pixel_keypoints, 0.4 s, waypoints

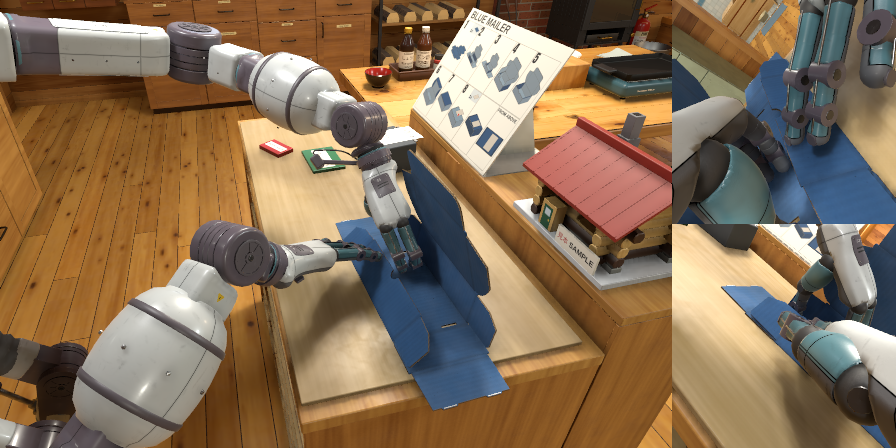R -32 134 859, 16 74 65, 77 -51 38, 35, tips 72 128 92, 38 177 120, 6 190 126. L 118 52 931, 29 76 59, -27 -53 81, 58, tips 21 -19 154, 30 -97 154, 6 -97 154. Base. Camera 1388, -1 -82 -57

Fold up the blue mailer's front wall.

R454535485456620487479597485t500500500m499498502 L546471506553528503566560508t502500500i500500500m500500500 B500500500
